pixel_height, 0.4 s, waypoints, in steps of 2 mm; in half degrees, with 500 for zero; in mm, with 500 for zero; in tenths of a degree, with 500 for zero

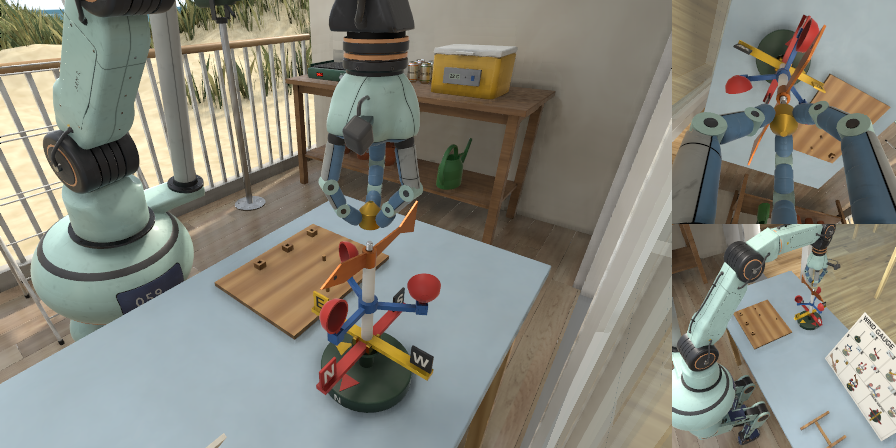R 35 203 374, 0 100 1, -73 -1 68, 20, tips 0 -18 146, 15 9 146, -16 9 146. Base. Camera 1240, -1 51 86, 100 2 0

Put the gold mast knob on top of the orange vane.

R369217514499500500485t500511495i485492492m514493493 B500500500
